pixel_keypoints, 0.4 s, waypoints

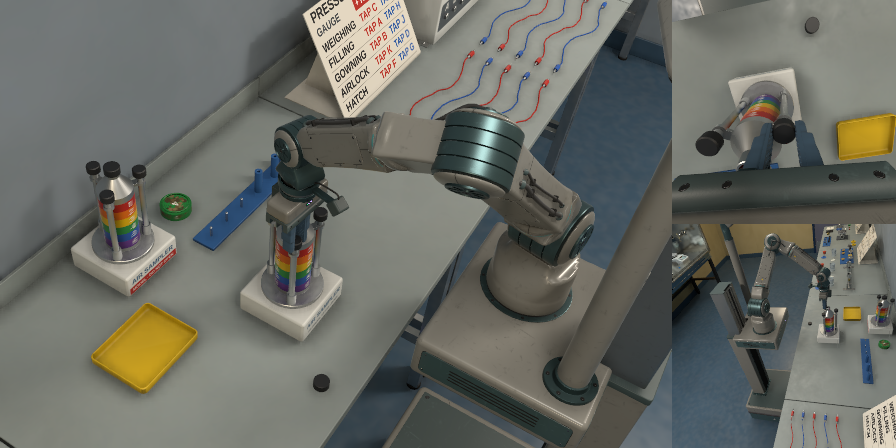R -73 28 1386, -8 70 71, -59 54 -60, 25. Base. Camera 1249, 8 -70 -71

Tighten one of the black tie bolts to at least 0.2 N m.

R462447499462517494454526505 B500500500
